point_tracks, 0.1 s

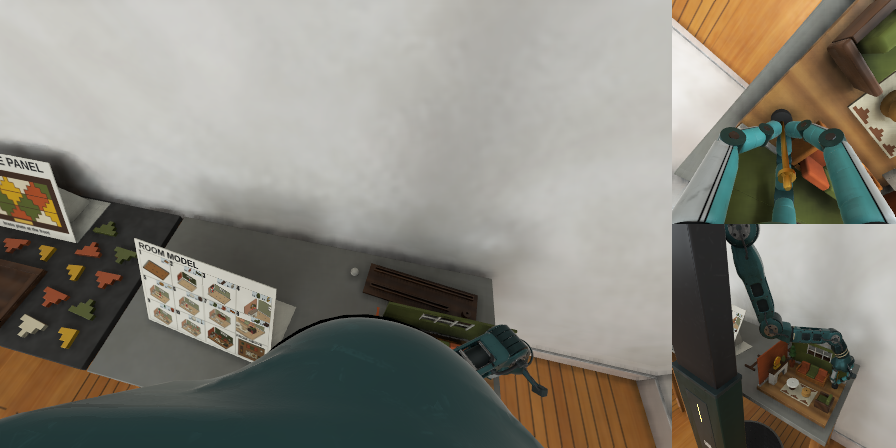R 405 371 782, -4 54 84, -100 1 -5, 6, tips 0 -12 152, 9 5 152, -9 5 153. Base. Camera 922, 0 -55 -83
0: (507.0, 351.9, 0.681)
1: (487.8, 358.8, 0.783)
2: (478.6, 359.1, 0.782)
3: (0.000, -0.012, 0.152)
4: (0.009, 0.005, 0.152)
5: (-0.009, 0.005, 0.153)
base: (0.000, 0.000, 0.000)

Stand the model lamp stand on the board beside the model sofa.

0: (510.0, 351.4, 0.669)
1: (494.0, 358.2, 0.771)
2: (477.0, 358.8, 0.769)
3: (0.000, -0.024, 0.152)
4: (0.020, 0.011, 0.152)
5: (-0.021, 0.012, 0.152)
